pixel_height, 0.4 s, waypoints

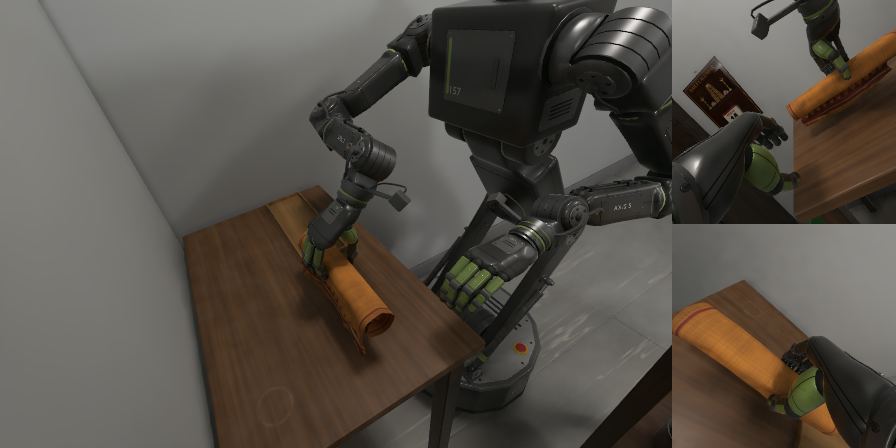R -63 440 448, -5 100 1, -87 -4 -49, 44, tips 15 15 124, 21 75 126, 4 74 126, -13 74 122, -28 71 109. L 155 462 362, -51 82 -26, 73 57 38, 52, tips 15 -13 125, 21 -80 125, 4 -80 126, -13 -81 122, -28 -83 109. Base. Camera 549, -8 60 80, 99 14 0

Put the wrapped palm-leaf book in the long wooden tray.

R334250115500499500485t500514498i500493499m500496499r500499500l500500500 L459296087500500500501t500501500i500500500m500500500r500500500l500500500
